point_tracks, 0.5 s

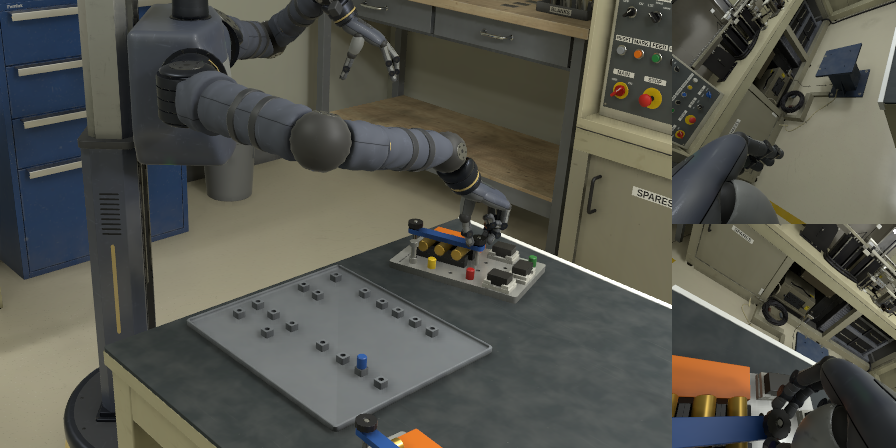R 277 25 1760, -2 91 41, 88 -18 44, 25, tips 15 25 124, 24 66 126, 6 64 126, -10 40 66, -21 39 60. L 76 -346 2133, -3 91 40, -100 -2 -4, 96, tips 15 12 123, 21 -106 124, 4 -106 125, -12 -107 122, -28 -104 102. Base. Camera 802, 3 -91 -41
0: (484.1, 178.1, 1.710)
1: (469.3, 238.4, 1.750)
2: (488.4, 234.0, 1.770)
3: (0.015, 0.025, 0.124)
4: (0.024, 0.066, 0.126)
5: (0.006, 0.064, 0.126)
6: (-0.010, 0.040, 0.066)
7: (-0.021, 0.039, 0.060)
10: (370.2, 23.1, 2.084)
11: (342.9, 74.0, 2.131)
12: (392.5, 75.2, 2.135)
13: (0.015, 0.012, 0.123)
14: (0.021, -0.106, 0.124)
15: (0.004, -0.106, 0.125)
16: (-0.012, -0.107, 0.122)
17: (-0.028, -0.104, 0.102)
base: (0.000, 0.000, 0.000)

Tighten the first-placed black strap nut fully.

0: (483.9, 178.5, 1.710)
1: (472.7, 237.4, 1.756)
2: (484.9, 236.1, 1.762)
3: (0.018, 0.056, 0.113)
4: (0.022, 0.049, 0.120)
5: (0.005, 0.048, 0.119)
6: (-0.010, 0.040, 0.060)
7: (-0.020, 0.040, 0.055)
10: (370.1, 23.0, 2.084)
11: (342.8, 74.0, 2.131)
12: (392.4, 75.2, 2.135)
